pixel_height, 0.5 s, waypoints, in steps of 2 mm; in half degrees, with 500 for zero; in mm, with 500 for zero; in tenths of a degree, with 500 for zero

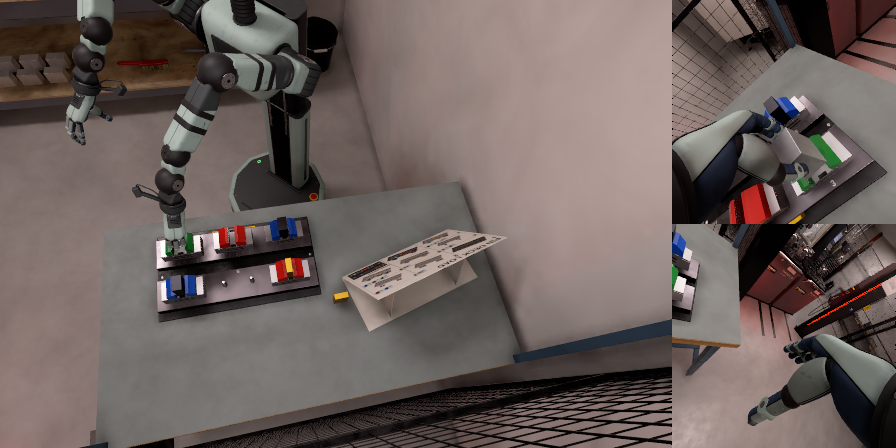R -603 951 700, 0 100 0, -56 0 -83, 81, tips 13 -10 103, 18 89 104, 3 90 105, -11 90 102. L -385 1082 438, -23 97 10, -21 -15 97, 38, tips 13 -13 104, 17 -64 106, 3 -64 106, -11 -57 103. Base. Camera 2129, 7 91 41, 100 -8 0

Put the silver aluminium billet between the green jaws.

R094129589500500500500 L175237517500500500485t500479496i500514497m500509498r500501499 B500500500
